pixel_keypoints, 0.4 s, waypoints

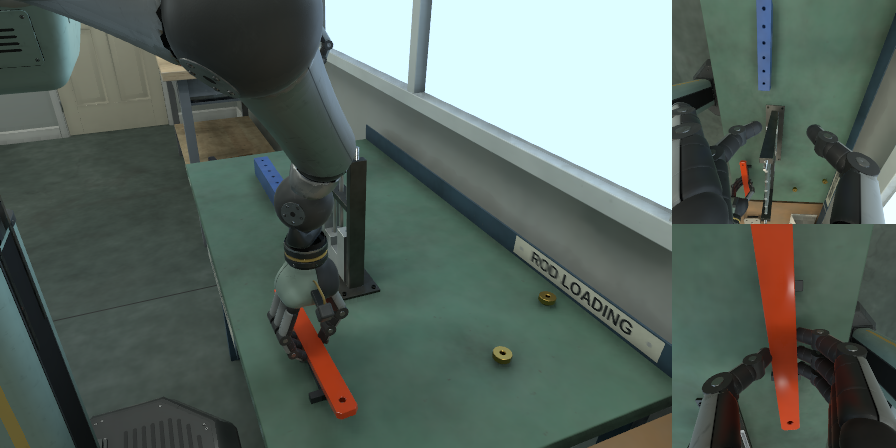R -40 174 744, 1 87 49, -92 20 -33, 24, tips 0 -21 145, 23 20 146, 0 20 146, -23 20 146. L -72 -349 1084, 0 87 50, 94 -18 30, 52, tips 0 36 144, 23 -99 132, 0 -33 147, -23 -98 133. Base. Camera 570, -1 -87 -49

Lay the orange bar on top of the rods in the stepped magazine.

R461407521474511516457517523t500528487i500484494m500484494r500484494 L465177500t500500500i500495496m500500500r500496496 B500500500
